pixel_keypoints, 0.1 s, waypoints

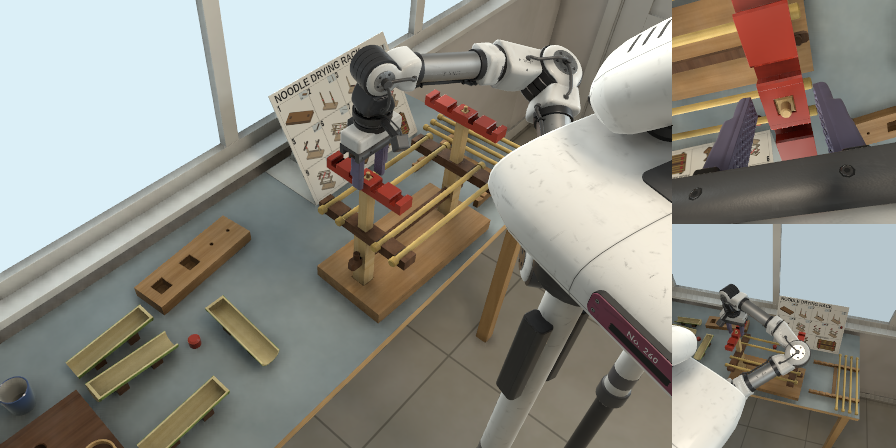R 61 -92 1147, -1 69 72, -71 50 -49, 48. Base. Camera 1100, 0 -69 -72

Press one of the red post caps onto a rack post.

R505321476517390478491416477 B500500500
